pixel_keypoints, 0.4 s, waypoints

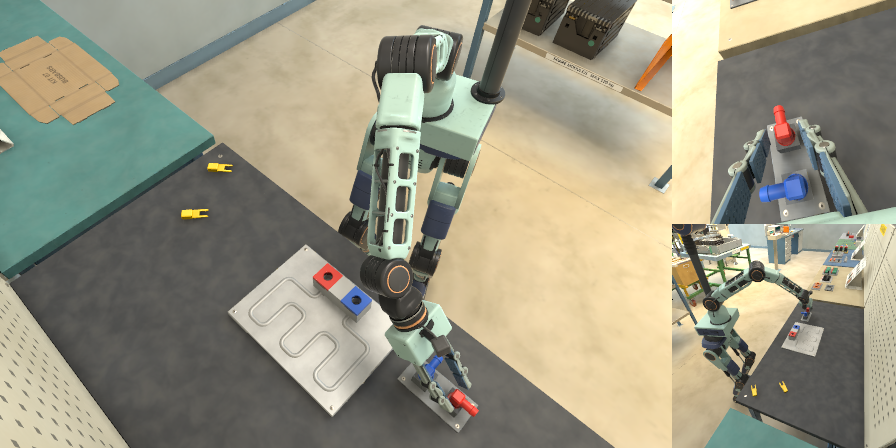R 217 308 857, 48 80 36, -68 60 -41, 44. Base. Camera 955, 0 -57 -82

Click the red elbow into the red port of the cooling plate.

R589682509623734505607764511 B500500500
